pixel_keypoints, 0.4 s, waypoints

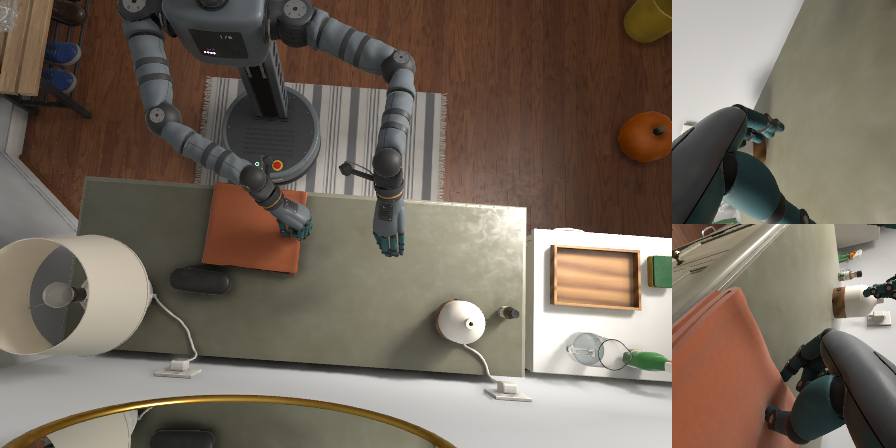R -109 27 1242, -10 68 73, 99 11 4, 17, tips 15 24 124, 15 69 125, 6 44 74, -10 40 66, -21 39 60. L 138 11 1159, 35 22 91, 25 -96 14, 96, tips 15 12 123, 21 -104 125, 4 -106 126, -13 -107 122, -28 -102 103. Camera 1259, 2 -14 -99

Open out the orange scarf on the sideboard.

R458465500452512500462514500t501506501i500493500m500500501r500500500l500500501 L541488500t500500500i500499500m500500500l500499500
